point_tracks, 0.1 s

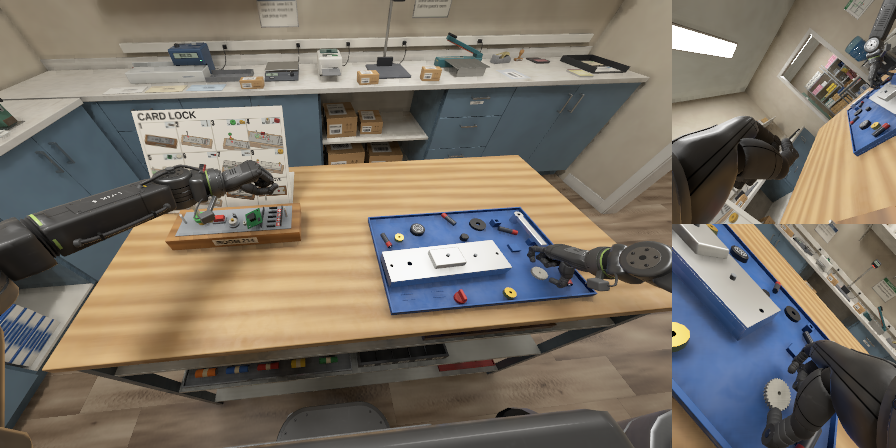R 521 122 597, 0 67 74, -26 -72 64, 30, tips 13 10 91, 13 69 91, 5 37 62, -8 34 56, -18 33 50. L -153 -89 580, 59 23 77, -67 68 31, 0, tips 29 -54 85, 17 -35 54, 4 -34 54, -8 -32 49, -19 -32 46. Base. Head -5 48. Camera 543, 0 -67 -74
0: (575.3, 242.2, 0.507)
1: (547.5, 279.3, 0.580)
2: (531.3, 262.5, 0.613)
3: (0.013, 0.010, 0.091)
4: (0.013, 0.069, 0.091)
5: (0.005, 0.037, 0.062)
6: (-0.008, 0.034, 0.056)
7: (-0.018, 0.033, 0.050)
10: (227.6, 166.9, 0.487)
11: (271.0, 190.1, 0.583)
12: (275.7, 184.2, 0.577)
13: (0.029, -0.054, 0.085)
14: (0.017, -0.035, 0.054)
15: (0.004, -0.034, 0.054)
16: (-0.008, -0.032, 0.049)
17: (-0.019, -0.032, 0.046)
base: (0.000, 0.000, 0.000)
head: (-0.086, 0.838)

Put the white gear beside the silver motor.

0: (572.7, 243.5, 0.512)
1: (545.6, 280.2, 0.585)
2: (529.5, 263.4, 0.618)
5: (0.005, 0.037, 0.063)
6: (-0.009, 0.034, 0.056)
10: (227.5, 167.0, 0.487)
11: (271.0, 190.1, 0.583)
12: (275.7, 184.2, 0.577)
13: (0.029, -0.055, 0.085)
14: (0.017, -0.035, 0.053)
16: (-0.008, -0.032, 0.050)
17: (-0.018, -0.031, 0.046)
